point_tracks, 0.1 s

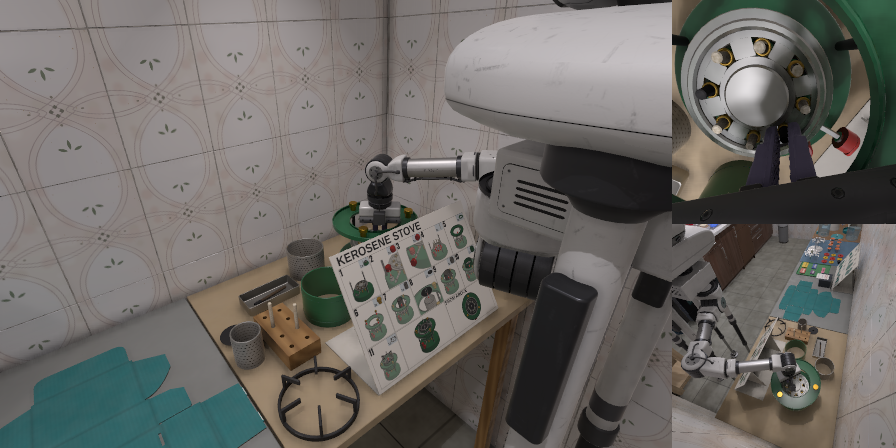R 127 53 1096, 5 89 45, 99 2 -15, 11. Base. Camera 671, -5 -89 -45
0: (379.0, 203.4, 1.042)
1: (373.5, 241.1, 1.098)
2: (384.2, 241.4, 1.094)
base: (0.000, 0.000, 0.000)

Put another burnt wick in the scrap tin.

0: (379.0, 203.4, 1.042)
1: (374.1, 241.1, 1.098)
2: (383.7, 241.3, 1.094)
